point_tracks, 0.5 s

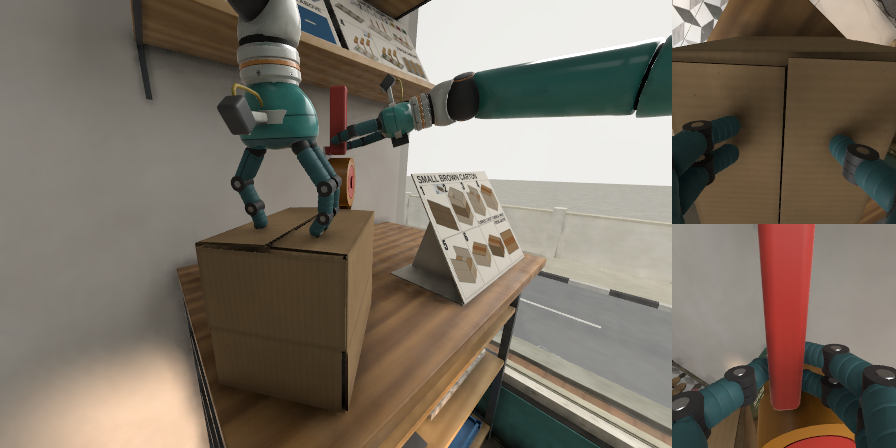R 9 -176 486, -91 19 36, 31 -25 92, 15, tips 0 -16 145, 12 16 146, -12 15 146. L -59 -6 293, 4 93 37, -96 -6 26, 66, tips 0 42 145, 12 -40 146, -12 -41 147. Base. Head -12 14. Camera 282, 0 -97 -24
0: (396.9, 119.6, 0.442)
1: (336.7, 138.8, 0.470)
2: (341.6, 140.1, 0.502)
3: (0.000, -0.016, 0.145)
4: (0.012, 0.016, 0.146)
5: (-0.012, 0.015, 0.146)
10: (275.1, 114.0, 0.249)
11: (258.7, 216.6, 0.304)
12: (320.2, 220.2, 0.282)
13: (0.000, 0.042, 0.145)
14: (0.012, -0.040, 0.146)
15: (-0.012, -0.041, 0.147)
base: (0.000, 0.000, 0.000)
head: (-0.209, 0.246)

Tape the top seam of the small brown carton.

0: (396.6, 119.4, 0.434)
1: (336.1, 138.4, 0.466)
2: (338.8, 139.2, 0.485)
3: (0.000, 0.009, 0.132)
4: (0.012, -0.005, 0.136)
5: (-0.012, -0.008, 0.135)
10: (274.9, 119.2, 0.249)
11: (255.6, 220.5, 0.306)
12: (323.0, 224.9, 0.281)
13: (0.000, 0.045, 0.145)
14: (0.012, -0.048, 0.148)
